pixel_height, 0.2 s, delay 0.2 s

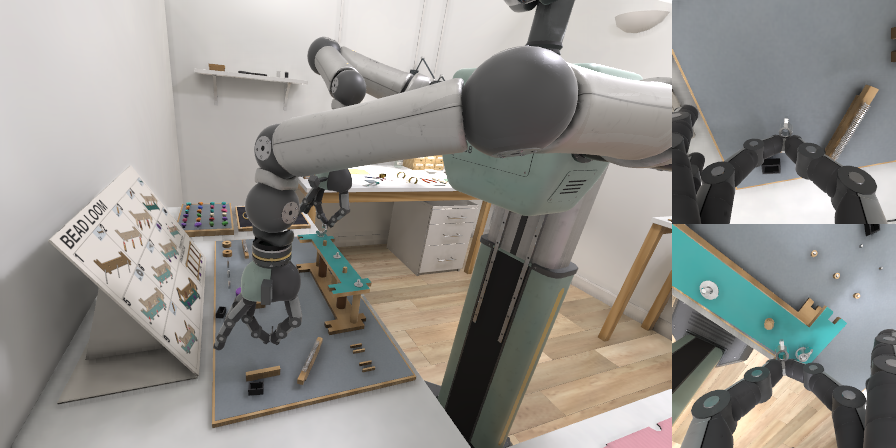R 6 292 761, -5 100 2, -88 -5 47, 0, tips 0 -9 145, 23 84 143, 0 6 146, -23 81 144. L -78 387 439, 0 100 0, 100 0 2, 0, tips 0 9 144, 23 -80 145, 0 -7 146, -23 -79 145. Camera 456, 3 37 93, 100 -9 0

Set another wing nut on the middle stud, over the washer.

R334228163501486503500t500510495i500504497m500485493r500500500 L270334069t500491496i500500500m500515493r500500500
